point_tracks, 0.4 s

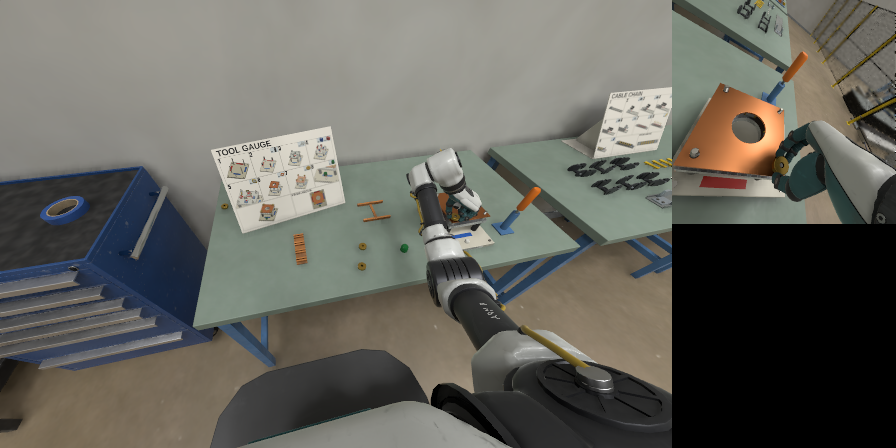R 396 -27 741, 0 66 75, 99 11 -10, 19, tips 14 29 124, 23 64 125, 6 64 125, -10 42 56, -22 41 51. Base. Head -12 48. Camera 1502, 0 -66 -75
0: (471.0, 186.5, 0.651)
1: (448.4, 214.1, 0.743)
2: (460.8, 215.4, 0.739)
3: (0.014, 0.029, 0.124)
4: (0.023, 0.064, 0.125)
5: (0.006, 0.064, 0.125)
6: (-0.010, 0.042, 0.056)
7: (-0.022, 0.041, 0.051)
base: (0.000, 0.000, 0.000)
head: (-0.210, 0.838)

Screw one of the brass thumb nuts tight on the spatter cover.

0: (471.3, 185.9, 0.650)
1: (450.7, 214.2, 0.741)
2: (458.9, 214.6, 0.739)
3: (0.013, 0.029, 0.124)
4: (0.023, 0.065, 0.125)
5: (0.006, 0.065, 0.125)
6: (-0.010, 0.041, 0.056)
7: (-0.022, 0.040, 0.051)
